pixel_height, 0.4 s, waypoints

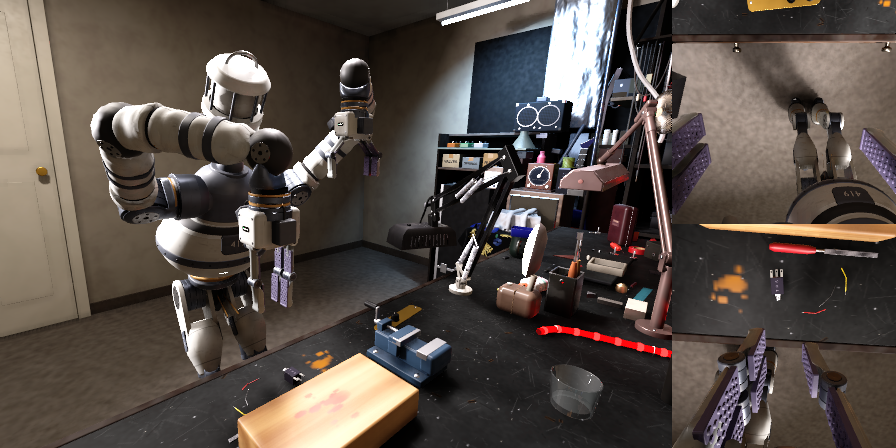R -103 237 517, -2 100 2, -70 0 -71, 32. L 41 65 829, 0 100 0, -75 0 -67, 120. Camera 374, 0 22 98, 100 -2 0

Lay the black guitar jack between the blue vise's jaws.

R287347057500494499500 L352176309500500500500
